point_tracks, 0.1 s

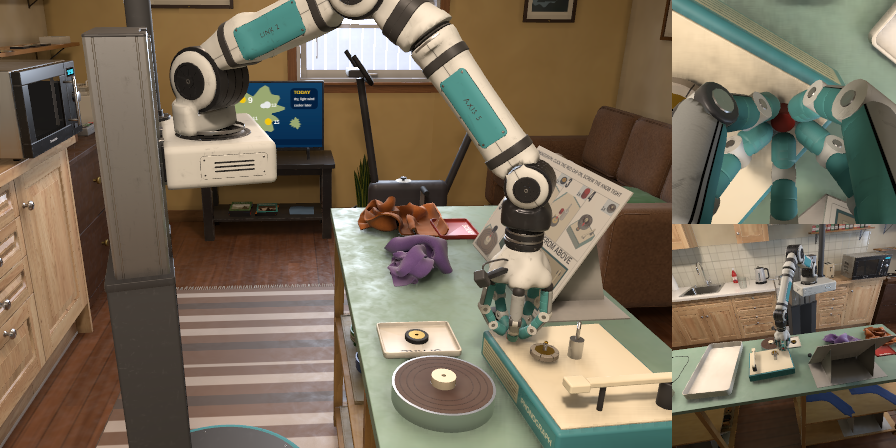R 299 175 1008, -1 94 33, 28 -32 90, 17, tips 0 -19 147, 18 -6 144, 10 13 147, -9 12 147, -15 -5 146. Base. Camera 573, 1 -94 -33
0: (519.9, 261.2, 0.968)
1: (511.9, 332.1, 0.991)
2: (512.2, 321.6, 1.025)
3: (0.000, -0.019, 0.147)
4: (0.018, -0.006, 0.144)
5: (0.010, 0.013, 0.147)
6: (-0.009, 0.012, 0.147)
7: (-0.015, -0.005, 0.146)
base: (0.000, 0.000, 0.000)

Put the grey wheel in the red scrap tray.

0: (521.9, 252.3, 0.960)
1: (513.7, 326.9, 0.974)
2: (514.1, 310.9, 1.026)
3: (0.000, -0.029, 0.147)
4: (0.031, -0.010, 0.147)
5: (0.017, 0.023, 0.147)
6: (-0.017, 0.023, 0.147)
7: (-0.027, -0.009, 0.147)
